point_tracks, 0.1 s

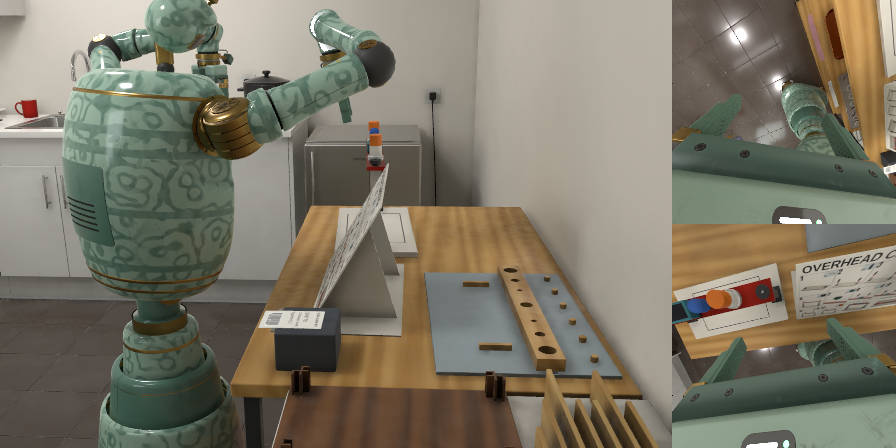R 27 -271 1718, 22 94 27, -4 28 -96, 110. L -353 -328 1972, 2 96 28, 71 18 -68, 110. Base. Camera 609, -2 -96 -28
0: (335.3, 64.9, 1.685)
1: (346.6, 110.0, 1.780)
2: (345.5, 116.9, 1.655)
10: (207.8, 64.1, 1.938)
11: (224.7, 109.0, 1.928)
12: (197.6, 105.7, 2.016)
base: (0.000, 0.000, 0.000)

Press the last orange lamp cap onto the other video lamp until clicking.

done
